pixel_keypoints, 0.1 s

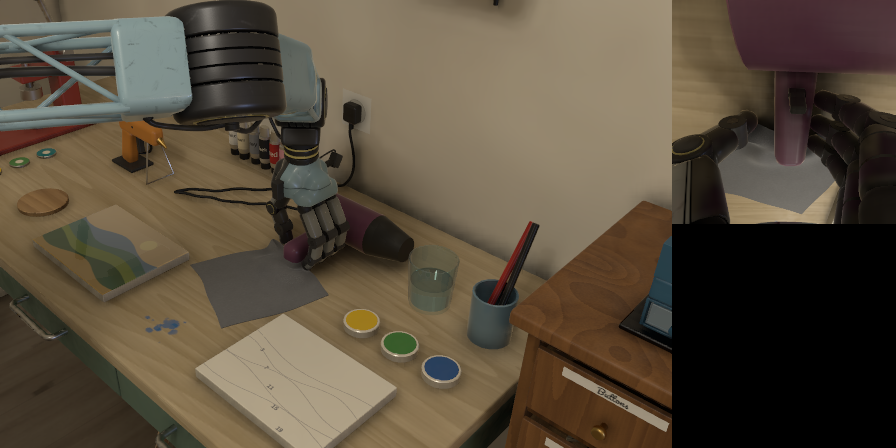R -61 35 1352, -1 85 53, 73 37 -57, 61, tips 0 -43 176, 30 41 178, 0 41 178, -30 41 178. Camera 1534, 2 -84 -53

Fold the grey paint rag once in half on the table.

R466443499453516498482539500t500502500i500498500m500498500r500498500
